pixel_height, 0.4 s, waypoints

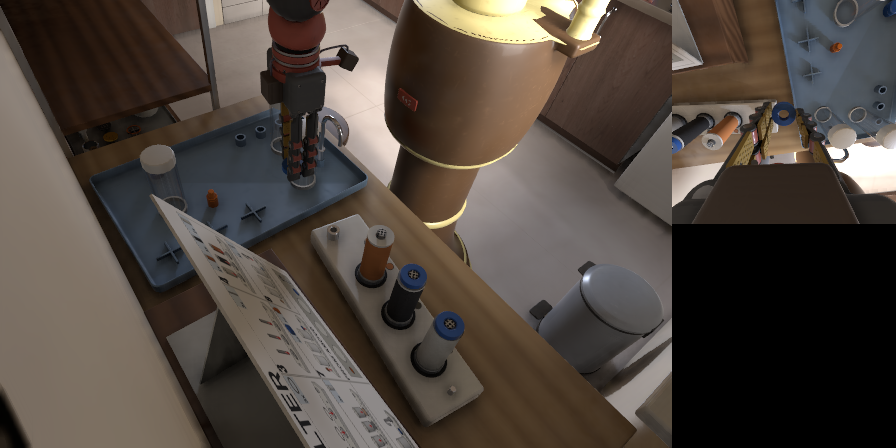R -28 506 556, 0 100 0, -48 0 88, 37. Base. Camera 720, 6 77 64, 100 -8 0

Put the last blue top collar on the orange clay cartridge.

R370193233499500499491 B500500500
